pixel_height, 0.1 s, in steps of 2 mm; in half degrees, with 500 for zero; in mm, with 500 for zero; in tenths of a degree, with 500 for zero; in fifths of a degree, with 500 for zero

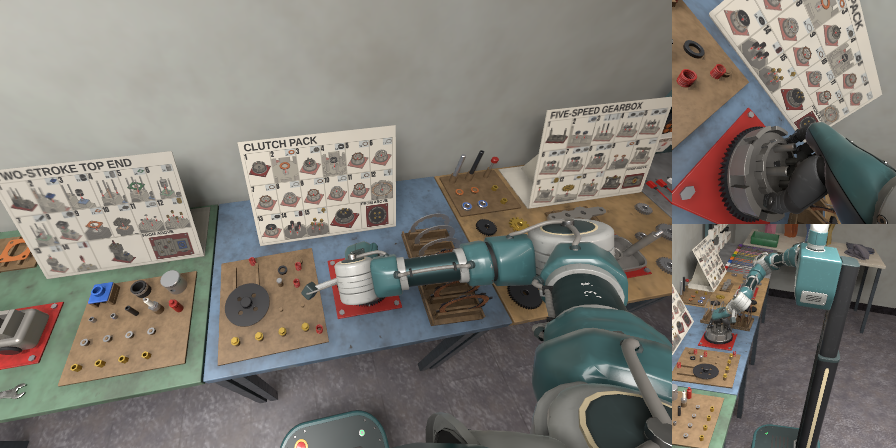R 71 651 336, 34 94 5, -16 0 99, 50, tips 15 5 125, 16 94 126, 6 45 63, -10 43 56, -22 42 51. Base. Head -11 53. Camera 1525, 0 80 60, 100 0 0

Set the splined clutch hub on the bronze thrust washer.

R363272434500500500485t500516499i500485501m500500500r500500500l500500500 B500500500
